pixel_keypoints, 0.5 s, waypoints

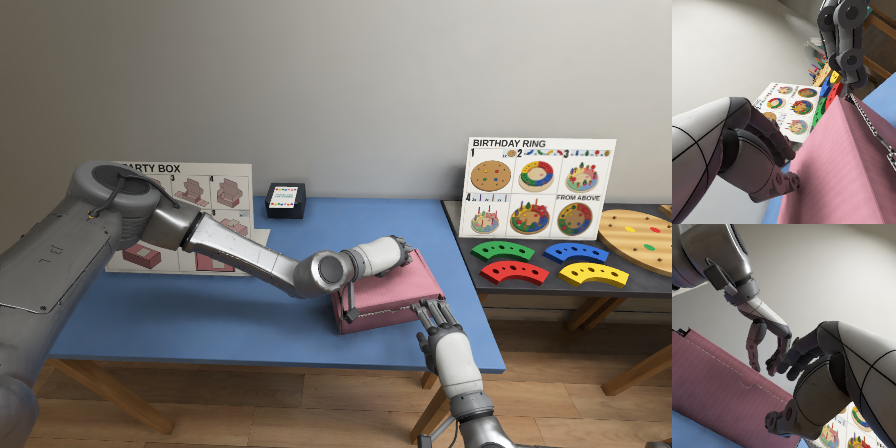R 170 202 579, -14 -15 98, -9 -98 -17, 48, tips 13 19 134, 25 83 136, 7 83 135, -11 84 132. L 138 95 673, 34 24 91, -83 53 17, 15, tips 16 -35 135, 25 -66 135, 7 -66 135, -11 -67 131. Base. Head 0 41. Camera 1427, 0 -75 -66

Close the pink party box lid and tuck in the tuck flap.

R613701502583669501581622501t500500500i500500500m500501500r500500500 L548552507549569506564555505t499505500i500500500m500500500r500500500
